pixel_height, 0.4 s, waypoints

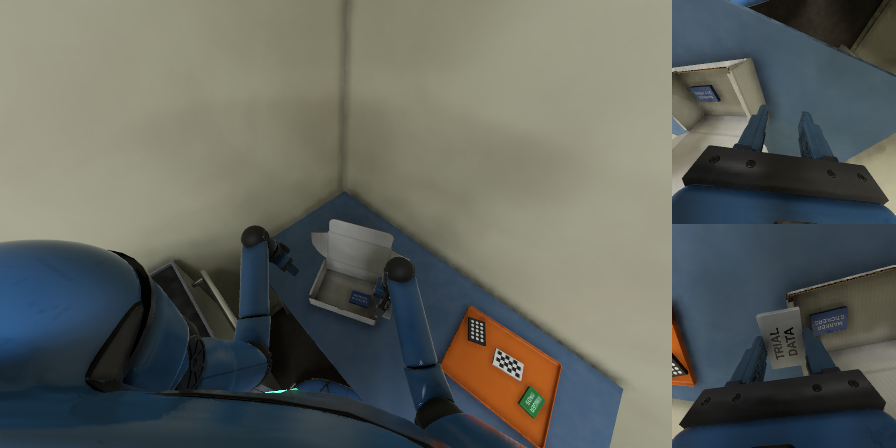R 169 776 301, 1 100 0, -92 1 38, 51. L -169 762 425, 30 95 8, -76 19 62, 44. Base. Camera 893, 0 77 64, 100 0 0

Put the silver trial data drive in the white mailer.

R347284099500493501490 L289268130500500500500 B500500500
